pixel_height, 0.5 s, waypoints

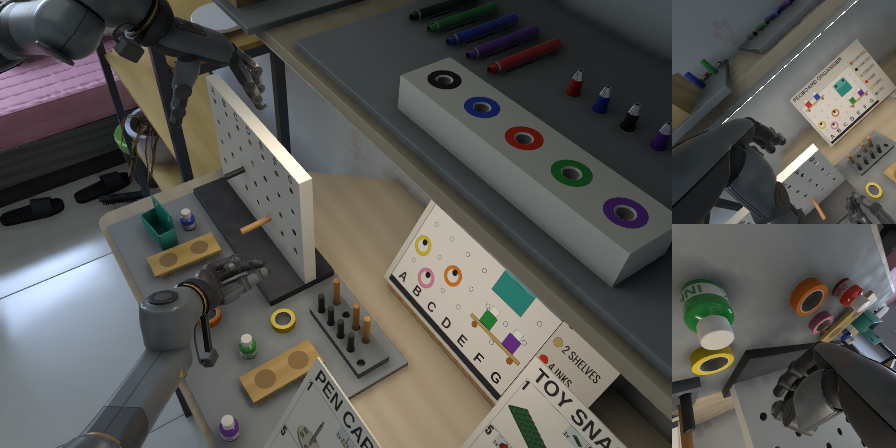R -134 827 667, 84 8 54, -47 60 65, 4, tips 17 37 123, 24 58 125, 6 57 124, -13 41 61. L -165 489 687, 0 100 0, -90 0 -44, 96, tips 17 13 122, 29 -106 123, 6 -107 125, -18 -107 121. Camera 921, 0 73 69, 100 0 0

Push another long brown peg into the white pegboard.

R286279107508539554523t500488501i501510500m500511500r500499506 L216106432500500500500
